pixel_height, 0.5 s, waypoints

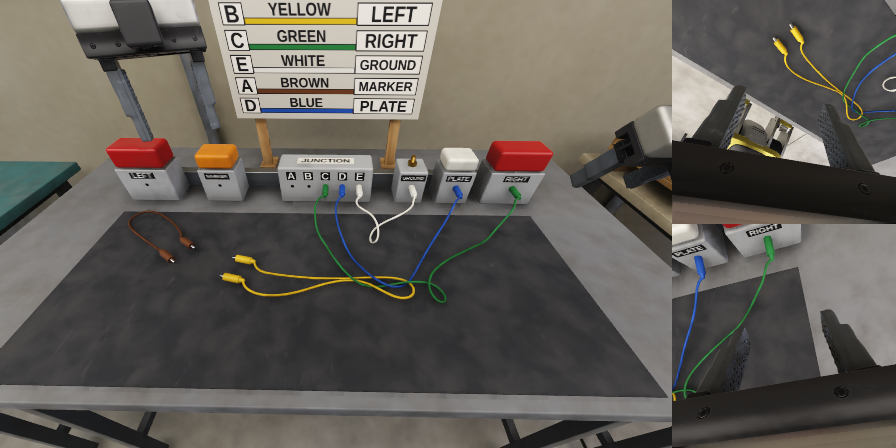R 384 215 326, 1 86 50, 100 0 -3, 66. L -192 139 330, 11 97 -22, 90 0 43, 67. Base. Head 0 43. Camera 386, 0 68 73, 100 0 0

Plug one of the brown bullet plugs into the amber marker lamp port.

R608177172 L177166182491481494486 B500500500
